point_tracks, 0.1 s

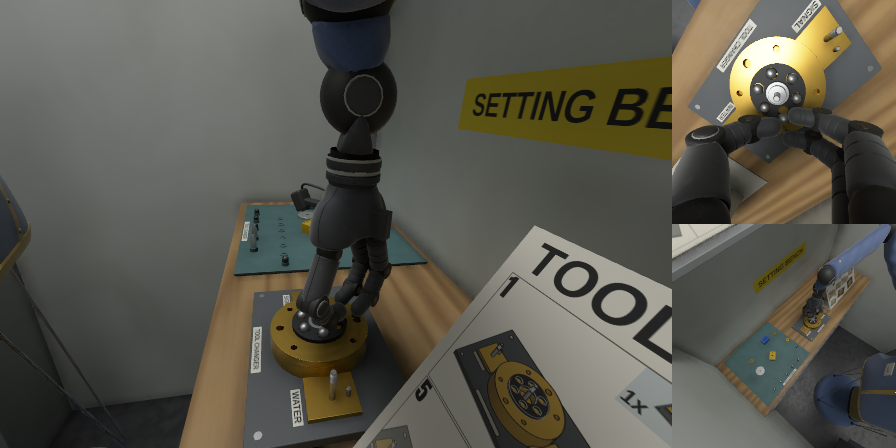R 11 117 400, -4 93 37, 61 -26 74, 3, tips 0 -14 158, 15 14 160, -15 9 159. Camera 328, 5 -93 -37
0: (348.6, 228.0, 0.356)
1: (337.8, 316.4, 0.392)
2: (348.3, 307.9, 0.409)
3: (0.000, -0.014, 0.158)
4: (0.015, 0.014, 0.160)
5: (-0.015, 0.009, 0.159)

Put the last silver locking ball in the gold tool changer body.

0: (348.4, 229.5, 0.357)
1: (338.0, 317.3, 0.392)
2: (347.7, 309.3, 0.409)
3: (0.000, -0.014, 0.157)
4: (0.015, 0.012, 0.159)
